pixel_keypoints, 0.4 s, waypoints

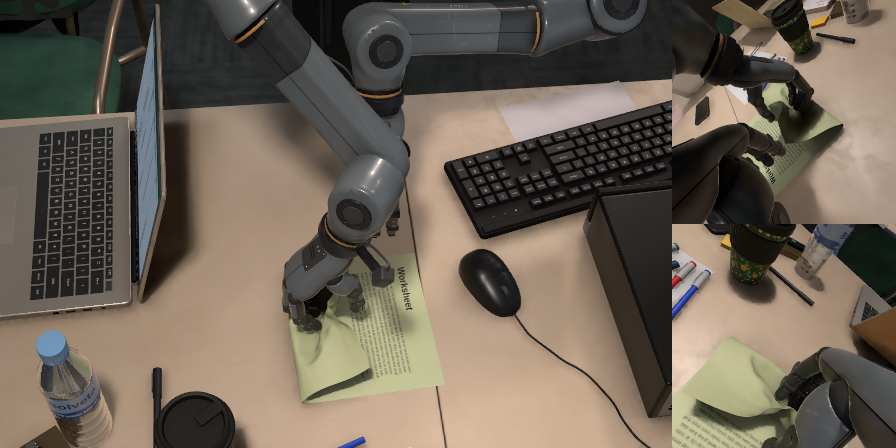R -3 115 1351, 31 53 79, -94 29 17, 40, tips 17 19 124, 26 76 125, 6 75 125, -15 75 121. L 39 -46 1407, 1 44 90, -1 -90 44, 96, tips 17 13 122, 29 -106 123, 6 -107 125, -18 -107 121. Camera 1202, 0 -59 -81

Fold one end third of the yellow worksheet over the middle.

R467561500519618500474638501t500500500i500500500m500500500r500500500 L506415505504423504507535505t500500500i500500500m500500500r500500500
